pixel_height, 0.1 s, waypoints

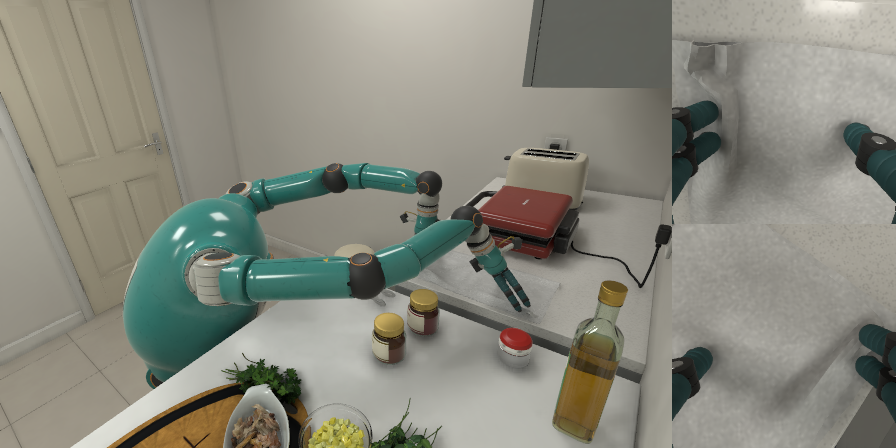R 405 589 790, 53 85 -5, 0 -6 -100, 98, tips 0 -58 146, 12 57 147, -12 57 147. L 230 590 979, 0 100 0, 63 0 77, 84, tips 0 50 146, 12 -51 147, -12 -51 147. Camera 614, -3 43 90, 100 7 0

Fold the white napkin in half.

R513285041500499500501t500500500i500501500m500500500 L424252039500500500506t500505499i500499500m500499499
